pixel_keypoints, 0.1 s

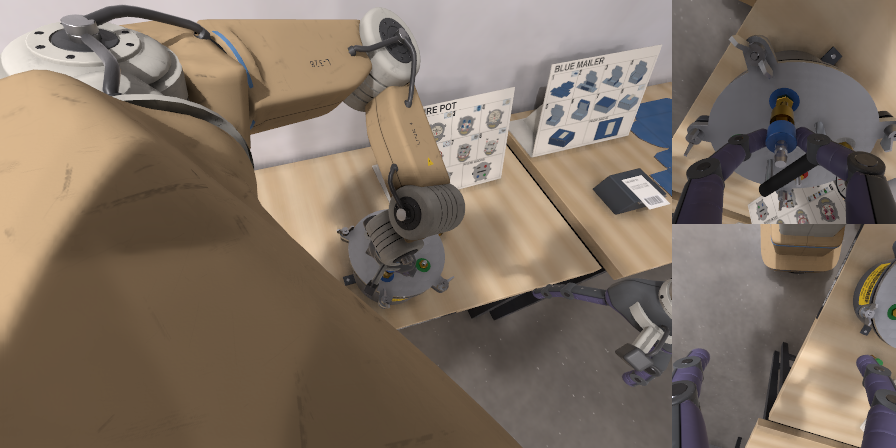R 369 161 431, 0 50 87, -57 -71 41, 126, tips 0 -74 146, 0 74 147. L 122 91 648, 15 31 94, -85 -44 28, 18, tips 0 16 145, 0 -19 146. Base. Head 55 60. Camera 823, 0 -50 -87

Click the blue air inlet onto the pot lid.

R823632501 L555542502549555498558562504t500471483i500544472 B500500500
